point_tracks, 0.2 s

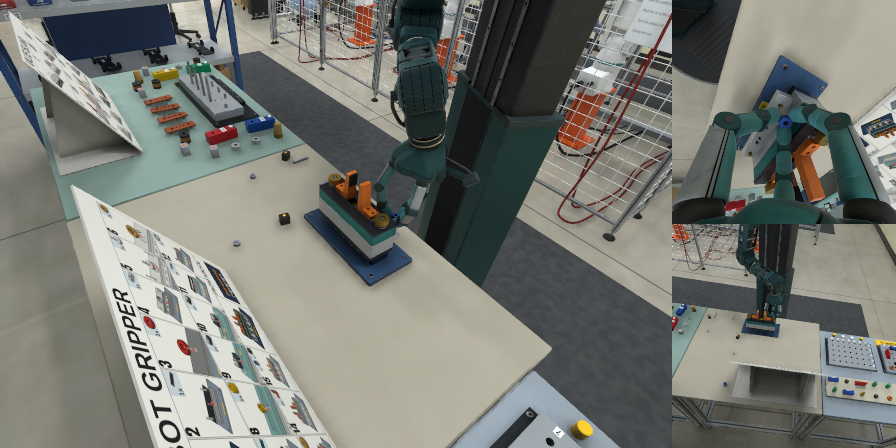R 112 -16 700, -29 81 51, -76 13 -64, 12, tips 0 -14 150, 14 8 151, -12 7 150. Base. Camera 551, 4 -73 -68
0: (420.1, 157.3, 0.639)
1: (400.0, 213.6, 0.711)
2: (388.8, 215.6, 0.690)
3: (0.000, -0.014, 0.150)
4: (0.014, 0.008, 0.151)
5: (-0.012, 0.007, 0.150)
base: (0.000, 0.000, 0.000)

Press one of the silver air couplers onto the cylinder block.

0: (419.6, 153.3, 0.632)
1: (397.3, 211.0, 0.699)
2: (390.2, 212.1, 0.687)
3: (0.000, -0.008, 0.148)
4: (0.003, 0.002, 0.146)
5: (-0.001, 0.003, 0.145)
